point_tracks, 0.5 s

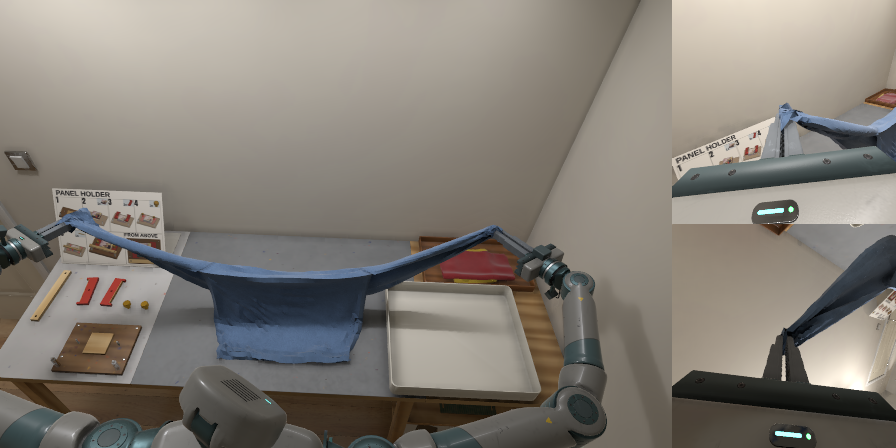R 483 33 1285, -49 -51 71, -87 34 -36, 6. L -776 -16 1307, 53 -49 70, 84 39 -37, 3. Base. Camera 1349, 2 -71 -70
0: (532.1, 257.1, 1.200)
1: (502.3, 232.5, 1.289)
2: (495.7, 235.6, 1.280)
10: (35.5, 238.3, 1.223)
11: (78.2, 219.3, 1.303)
12: (73.4, 216.4, 1.311)
base: (0.000, 0.000, 0.000)

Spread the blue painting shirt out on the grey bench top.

0: (531.9, 258.7, 1.200)
1: (502.3, 234.0, 1.289)
2: (495.7, 237.1, 1.280)
10: (35.2, 240.2, 1.224)
11: (77.7, 221.0, 1.303)
12: (73.3, 218.3, 1.311)
